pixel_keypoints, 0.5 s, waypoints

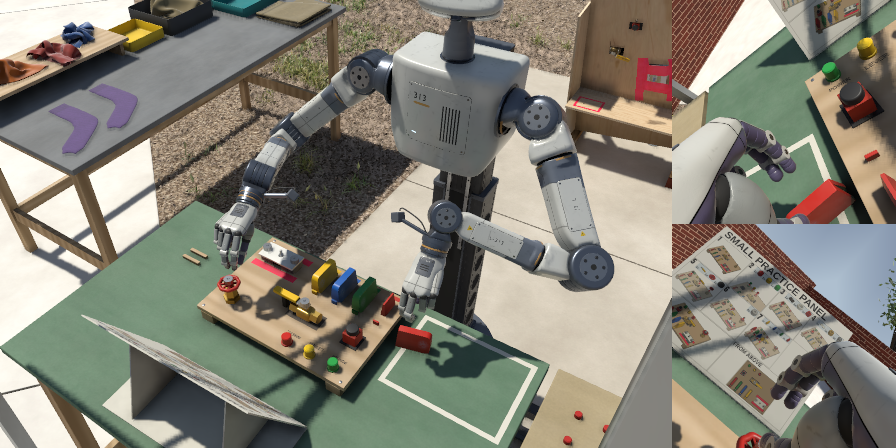R -238 90 1451, -15 96 22, -32 16 -93, 30, tips 15 25 125, 24 69 125, 6 69 125, -10 40 66, -22 39 60. L 175 187 1379, 2 76 65, 48 -58 66, 37, tips 15 -20 125, 24 -73 126, 7 -73 125, -10 -40 66, -21 -39 60. Base. Camera 2013, -3 -76 -65

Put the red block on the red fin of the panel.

R406482500t500500500i500500500m500501500r500500500l501500500 L582593516581633516576661514t500500500i500500500m500500500l501500500 B500500500
